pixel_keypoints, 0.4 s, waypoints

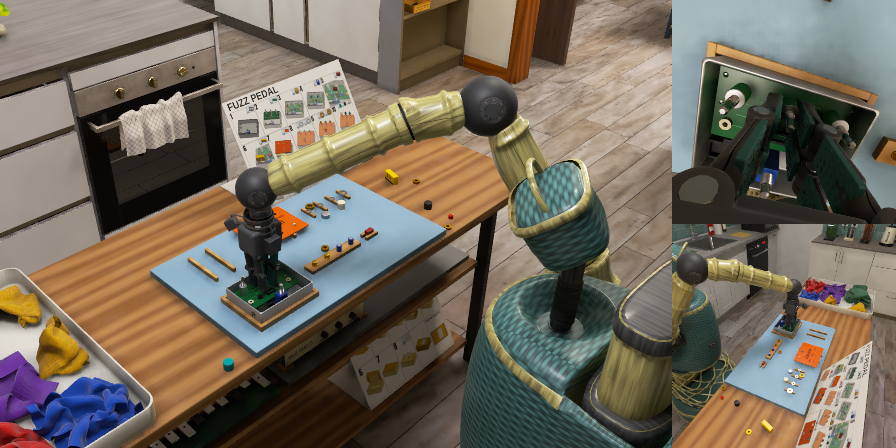R -159 119 1625, 0 82 57, 70 -40 59, 16. Base. Camera 1080, 0 -83 -57

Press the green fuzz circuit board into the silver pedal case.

R424517504424587506430581500 B500500501
